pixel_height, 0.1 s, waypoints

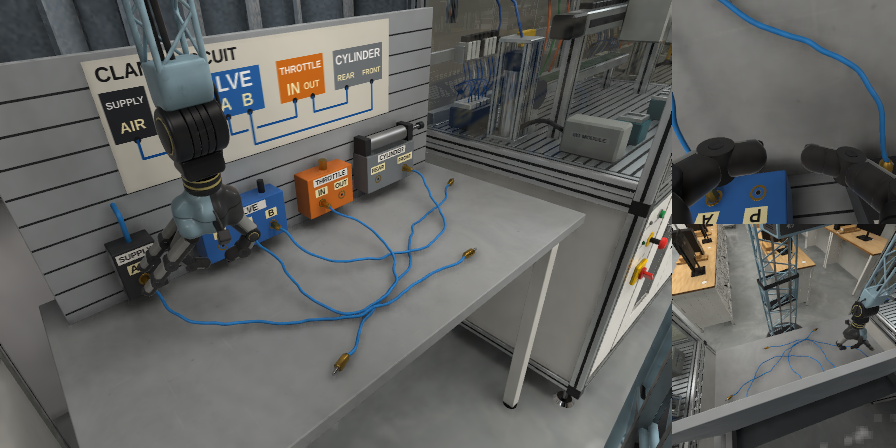R -251 442 632, -11 98 18, -89 -2 -45, 26, tips 0 -26 158, 30 125 157, 0 24 160, -30 125 157. Base. Camera 555, -3 51 86, 100 6 0

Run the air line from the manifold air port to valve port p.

R238258114499510501501t500499499i500500500m500499500r500500500 B500500500
